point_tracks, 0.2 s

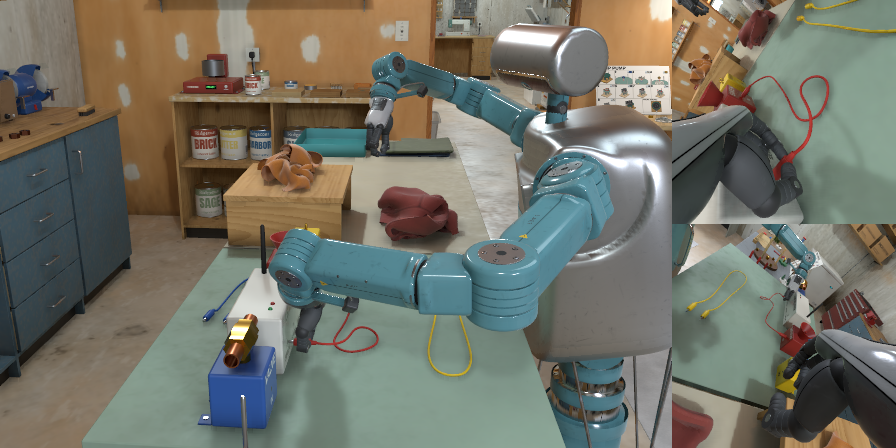R 103 -159 1583, 1 95 31, -41 29 -87, 12, tips 17 27 106, 18 66 108, 6 43 74. L -51 202 1103, -15 93 34, -15 31 -94, 2, tips 19 -34 106, 19 -56 108, 7 -46 62. Camera 570, 0 -95 -32
0: (379.1, 104.6, 1.546)
1: (380.8, 154.3, 1.598)
2: (376.0, 157.0, 1.569)
3: (0.017, 0.027, 0.106)
4: (0.018, 0.066, 0.108)
5: (0.006, 0.043, 0.074)
10: (314.2, 280.0, 1.063)
11: (302.5, 348.8, 1.093)
12: (305.1, 342.5, 1.113)
13: (0.019, -0.034, 0.106)
14: (0.019, -0.056, 0.108)
15: (0.007, -0.046, 0.062)

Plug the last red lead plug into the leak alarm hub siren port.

0: (379.1, 104.7, 1.546)
1: (380.7, 154.4, 1.598)
2: (375.9, 157.1, 1.569)
10: (311.1, 279.8, 1.064)
11: (299.6, 348.4, 1.094)
12: (302.1, 342.4, 1.114)
13: (0.019, -0.043, 0.103)
14: (0.021, -0.047, 0.103)
15: (0.007, -0.046, 0.063)
